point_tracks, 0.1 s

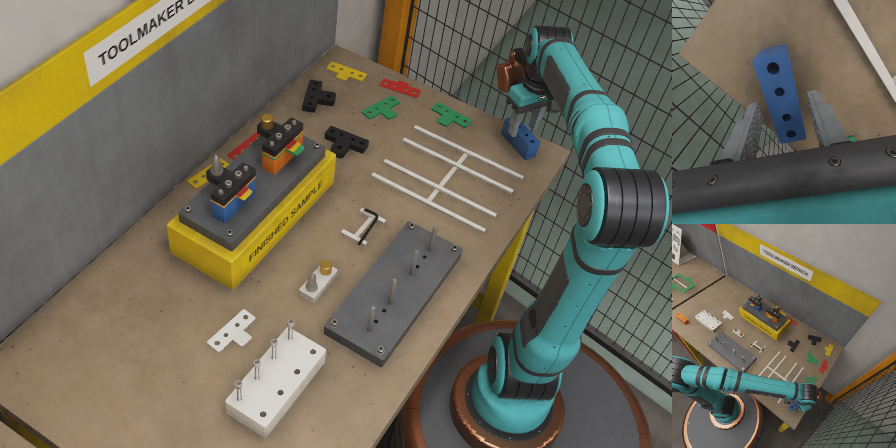R 429 -222 1864, -7 66 75, -89 30 -35, 48. Camera 1292, 7 -65 -76
0: (535.8, 84.9, 1.774)
1: (534.2, 122.2, 1.876)
2: (510.4, 130.0, 1.852)

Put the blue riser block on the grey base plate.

0: (533.2, 91.9, 1.789)
1: (531.8, 128.4, 1.890)
2: (508.1, 136.2, 1.867)
